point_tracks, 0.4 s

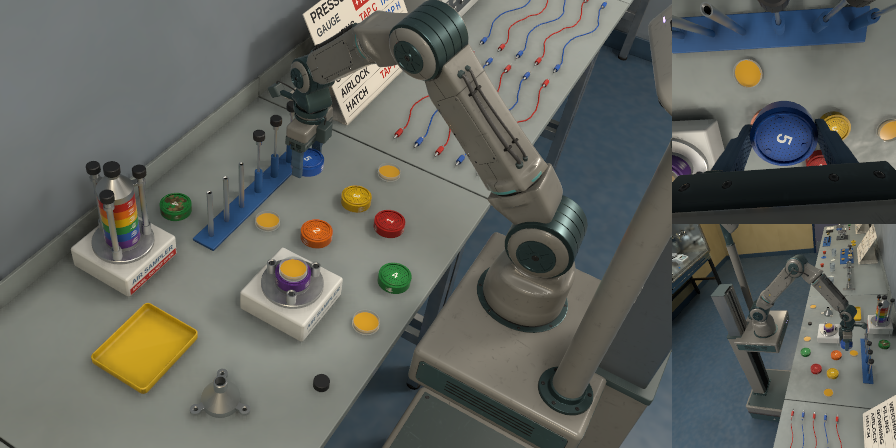R -61 -133 1656, -8 70 71, 49 -59 64, 69. Base. Camera 1249, 8 -70 -71
0: (309.3, 114.8, 1.571)
1: (295.2, 171.8, 1.628)
2: (316.6, 148.9, 1.685)
base: (0.000, 0.000, 0.000)

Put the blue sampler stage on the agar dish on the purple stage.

0: (305.3, 143.2, 1.507)
1: (291.2, 199.6, 1.568)
2: (312.6, 178.3, 1.617)
